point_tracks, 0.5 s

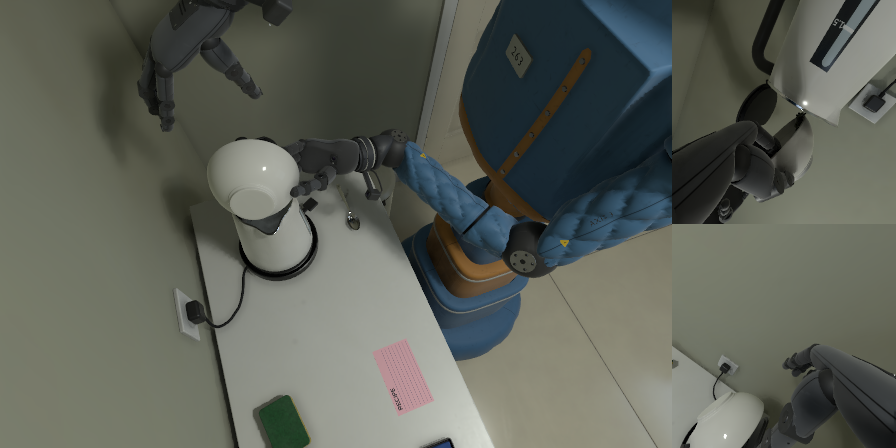R -164 -156 528, 5 45 89, -94 31 -11, 96, tips 17 -13 122, 29 106 124, 6 107 125, -18 107 121. L -71 -58 670, -42 59 -69, 90 39 -21, 0, tips 17 -41 123, 24 -55 124, 6 -56 124, -14 -64 120. Camera 867, -4 -45 -89
0: (170.3, 18.6, 0.421)
1: (251.5, 89.4, 0.534)
2: (163.6, 114.6, 0.522)
3: (0.017, -0.013, 0.122)
4: (0.029, 0.106, 0.124)
5: (0.006, 0.107, 0.125)
6: (-0.018, 0.107, 0.121)
10: (323.8, 153.4, 0.753)
11: (297.2, 190.1, 0.668)
12: (286.5, 185.5, 0.672)
13: (0.017, -0.041, 0.123)
14: (0.024, -0.055, 0.124)
15: (0.006, -0.056, 0.124)
16: (-0.014, -0.064, 0.120)

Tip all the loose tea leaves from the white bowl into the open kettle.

0: (170.8, 18.4, 0.421)
1: (251.8, 89.3, 0.534)
2: (163.7, 114.4, 0.522)
10: (321.6, 158.5, 0.772)
11: (295.6, 181.6, 0.671)
12: (284.9, 178.2, 0.677)
13: (0.023, -0.067, 0.109)
14: (0.023, -0.041, 0.118)
15: (0.006, -0.048, 0.120)
16: (-0.014, -0.060, 0.119)
